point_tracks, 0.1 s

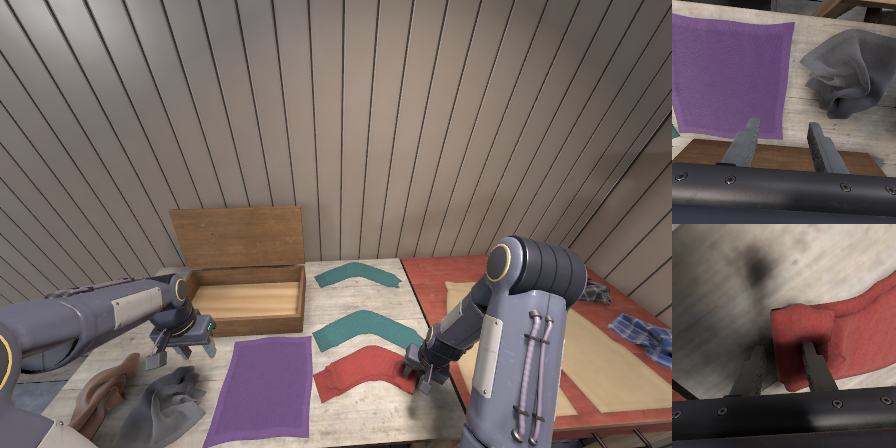R 242 468 690, -13 79 60, -89 -36 29, 38. L -338 318 555, 0 83 56, -100 4 -6, 50. Base. Camera 795, 0 -83 -56
0: (428.1, 358.3, 0.618)
1: (422.9, 380.2, 0.682)
2: (404.2, 369.6, 0.699)
10: (179.6, 323.6, 0.488)
11: (183.6, 352.6, 0.553)
12: (213.0, 350.6, 0.557)
base: (0.000, 0.000, 0.000)

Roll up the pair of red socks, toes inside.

0: (427.5, 358.9, 0.619)
1: (422.3, 380.7, 0.683)
2: (403.7, 370.1, 0.700)
10: (179.5, 323.7, 0.487)
11: (183.6, 352.7, 0.553)
12: (212.9, 350.7, 0.557)
